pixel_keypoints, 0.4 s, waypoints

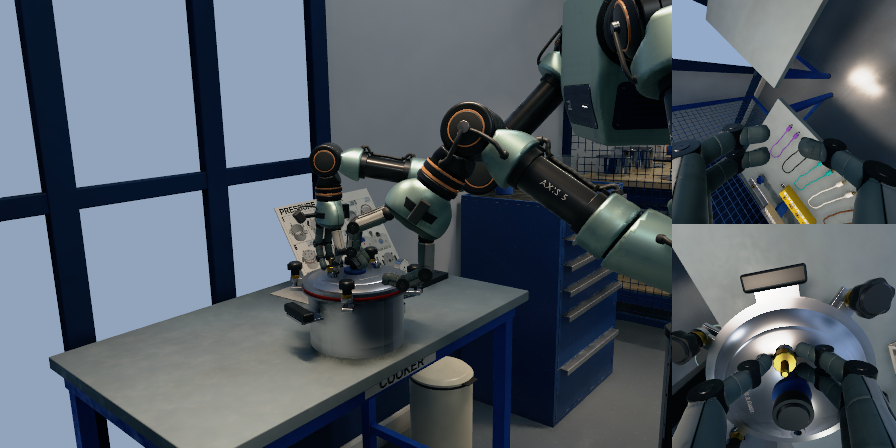R -9 90 1329, 4 98 21, -43 -17 89, 24, tips 0 -21 146, 12 20 147, -12 20 147. L 50 70 821, -53 80 29, 82 57 -5, 25, tips 0 22 130, 12 -20 131, -12 -20 130. Base. Camera 556, -4 -98 -20

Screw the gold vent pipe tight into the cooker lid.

R494480500507559510485558490t500498500i500503500m500502500 L585471501548588501522560501t500501500i500500500m500500500 B500500500
